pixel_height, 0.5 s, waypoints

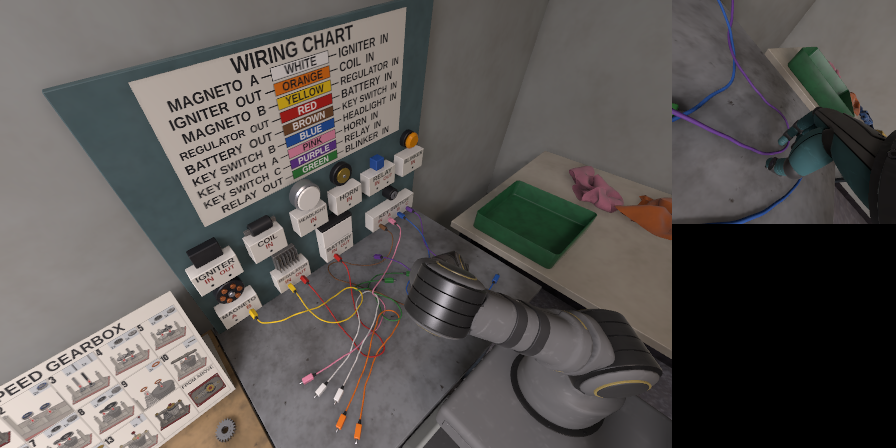R 284 771 526, 0 100 0, 74 0 67, 13, tips 13 21 104, 13 58 106, 6 36 62. Base. Camera 800, -6 69 72, 100 8 0

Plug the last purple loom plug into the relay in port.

R452277051500500500499t500501500i500499500m500500500 B500500500
